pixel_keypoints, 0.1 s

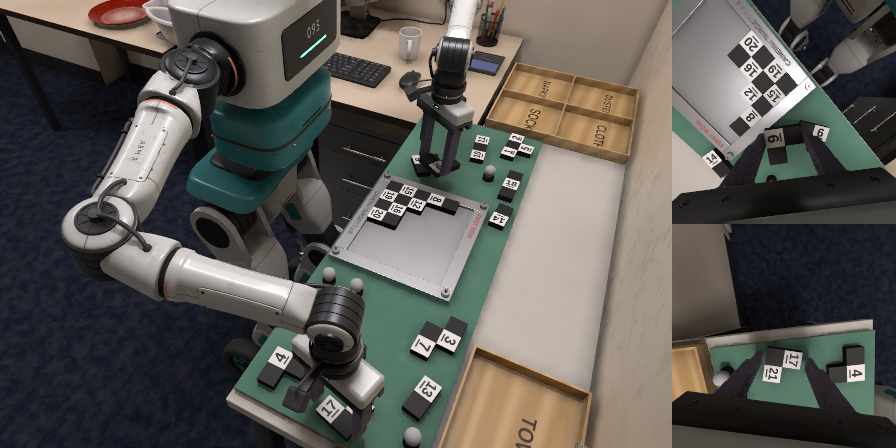R 2 291 750, 1 70 72, -74 -48 48, 78. L 229 -147 1112, 0 69 72, -49 -63 60, 67. Base. Camera 788, -1 -69 -72

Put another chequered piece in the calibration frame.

R500722500524808500478746500 L602352476582405475607431482 B500500500
